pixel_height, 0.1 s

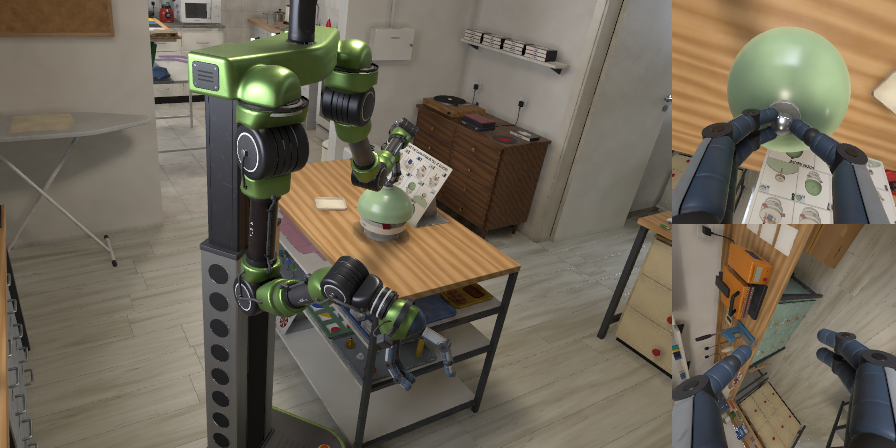R 235 708 764, 52 78 -35, -73 62 30, 72, tips 0 -45 145, 12 44 147, -12 44 147. L 287 849 2023, 5 100 -7, -60 8 79, 12, tips 0 15 144, 12 -15 146, -12 -14 145. Base. Camera 1093, 4 47 88, 100 -9 0

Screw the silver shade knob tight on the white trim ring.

R427374384500500500501t500500500i500500500m500500500 L388179245501574500488t500478489i500516493m500516493 B500500500
